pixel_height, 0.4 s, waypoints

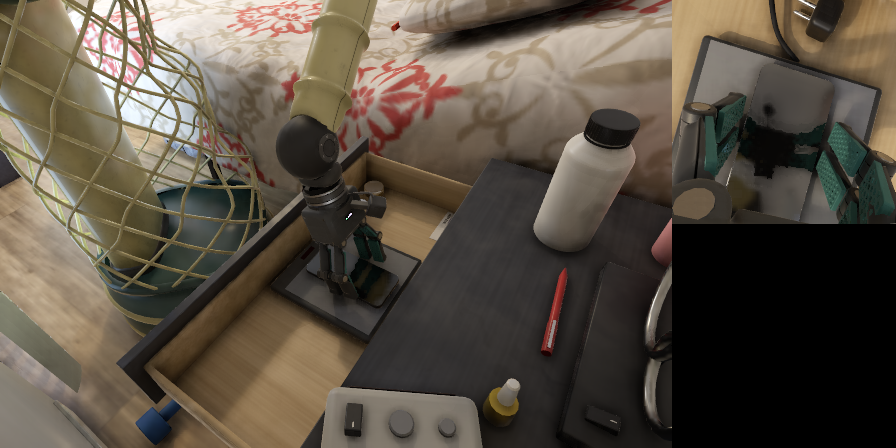R 4 523 420, 27 95 -18, -57 0 -82, 78. Camera 562, -4 70 71, 100 6 0

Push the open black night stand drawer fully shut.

R357270039500500500512
